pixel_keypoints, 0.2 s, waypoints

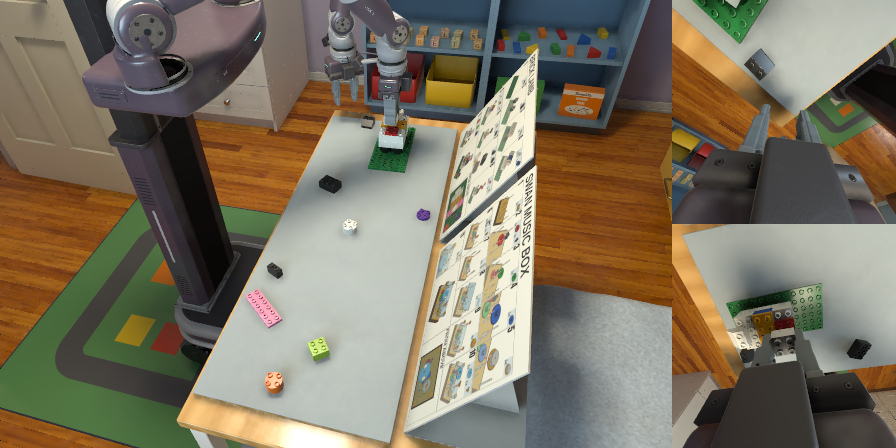R 141 -273 1331, 7 72 69, -26 69 -68, 31. L 27 -353 1479, 6 71 70, -95 26 -19, 40. Base. Camera 873, -6 -71 -70

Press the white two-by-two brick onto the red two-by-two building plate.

R555273500556331497553344502 L507250500499314500519307500 B500500500
